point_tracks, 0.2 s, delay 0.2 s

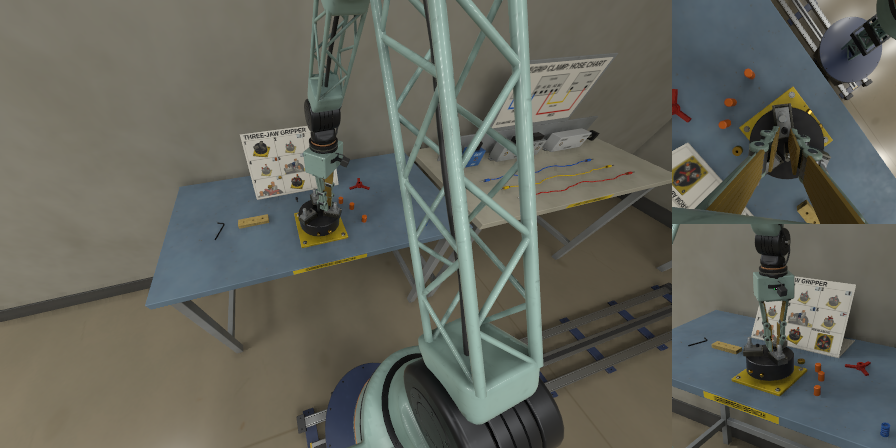R -39 -84 882, 0 67 74, -49 65 -58, 19. Camera 745, 0 -67 -74
0: (324.1, 176.7, 0.792)
1: (327.8, 198.8, 0.893)
2: (322.6, 204.8, 0.870)

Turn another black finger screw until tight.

0: (323.8, 177.8, 0.788)
1: (324.4, 199.5, 0.891)
2: (325.5, 206.3, 0.865)
